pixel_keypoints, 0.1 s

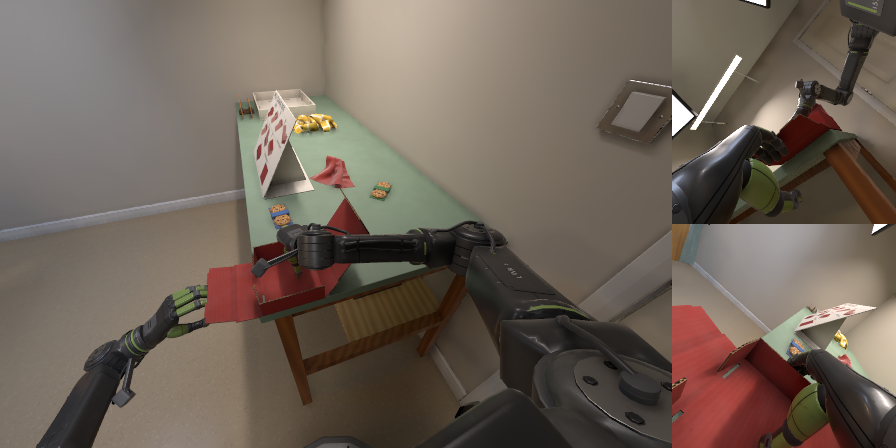R -122 85 638, -13 58 81, -47 -75 47, 96, tips 15 -9 122, 21 104 124, 4 105 125, -12 106 122, -28 102 103. L -300 209 586, 80 -6 60, -29 83 48, 50, tips 15 -15 124, 21 -80 125, 4 -79 125, -12 -81 121, -27 -83 110. Base. Camera 1372, 0 -75 -66

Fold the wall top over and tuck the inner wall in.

R453513508462577510446523507t503502501i500500500m500500500r500500500l500501499 L312642478375635483375603475t500501500i500499500m500499500r500500500l500499500
